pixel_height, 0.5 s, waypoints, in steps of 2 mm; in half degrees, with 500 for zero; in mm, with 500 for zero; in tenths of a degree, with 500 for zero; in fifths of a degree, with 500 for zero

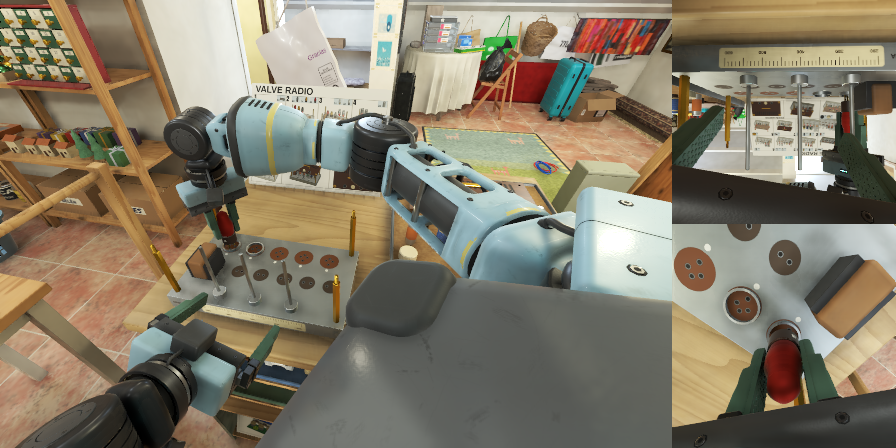R -234 391 451, 0 100 0, -76 0 -64, 30. L -147 368 225, 21 45 87, -92 -20 33, 110. Base. Head -55 40. Camera 1322, 0 64 77, 100 0 0

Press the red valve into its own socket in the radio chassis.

R226230464500500500495 L234317477 B500500500 E500500
